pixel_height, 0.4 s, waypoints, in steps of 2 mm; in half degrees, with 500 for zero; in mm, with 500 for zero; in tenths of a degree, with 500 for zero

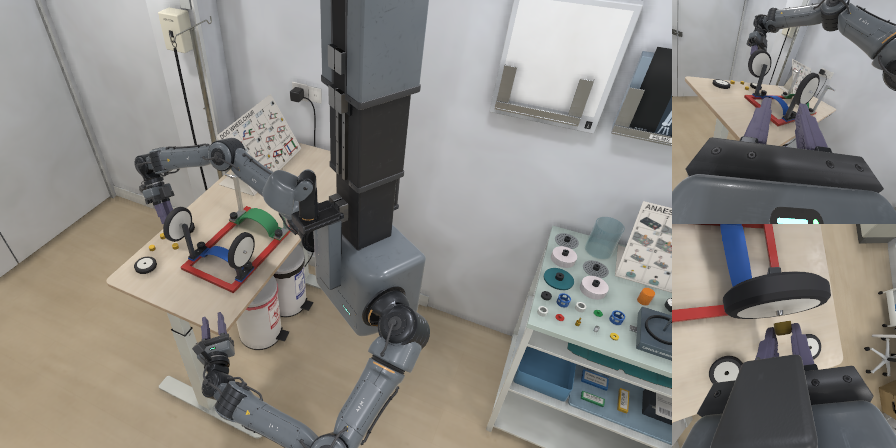R -616 1170 1369, 29 81 -50, -46 -34 -82, 23. L -367 1171 913, -23 -11 97, 96 -20 21, 36. Base. Camera 2228, 0 66 75, 100 1 0

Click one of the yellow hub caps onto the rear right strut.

R170219529500501500478 L212319528 B500500500
